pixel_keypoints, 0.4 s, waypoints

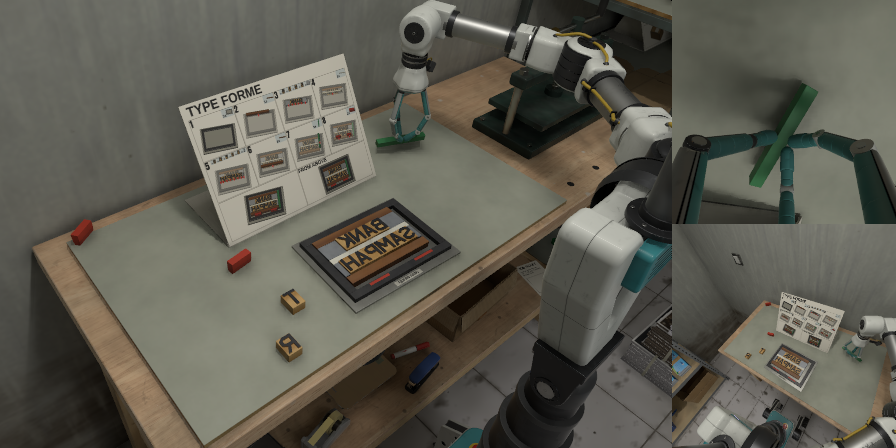R 170 -227 1456, -6 74 67, 32 65 -69, 11, tips 0 -15 199, 7 7 197, -6 8 197. Base. Camera 854, 5 -74 -67

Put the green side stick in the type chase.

R583308466572368465578374472t500508498i498495499m503495498 B500500500
